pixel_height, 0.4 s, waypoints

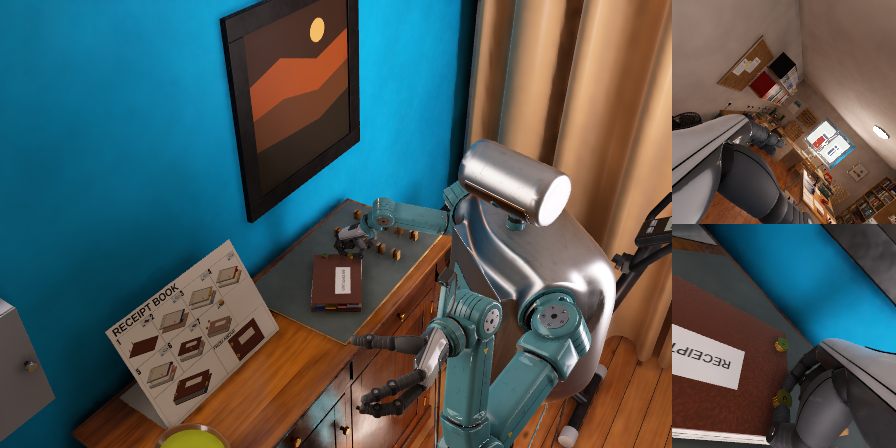R 4 1298 1597, 0 100 0, -89 0 46, 7, tips 14 31 107, 18 61 109, 6 44 63. L 17 728 636, -99 0 -11, -11 0 99, 96, tips 15 12 123, 21 -106 124, 4 -106 125. Base. Camera 1339, -2 59 81, 100 3 0

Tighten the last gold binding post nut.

R349257041500527500493t507515491i503484491m500501500 L363369611 B500500500
